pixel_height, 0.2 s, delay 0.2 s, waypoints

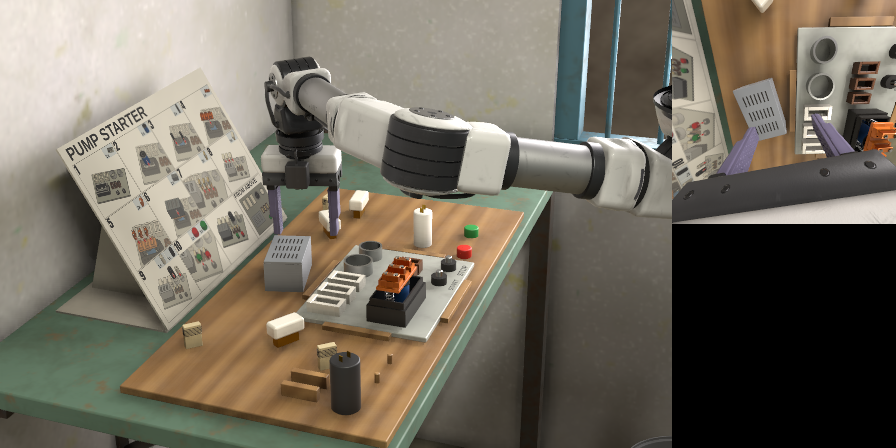R -63 683 1519, 2 100 0, 99 -2 -17, 74. Camera 791, -1 41 91, 100 3 0

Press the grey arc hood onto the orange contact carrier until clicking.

R286231089500494501500
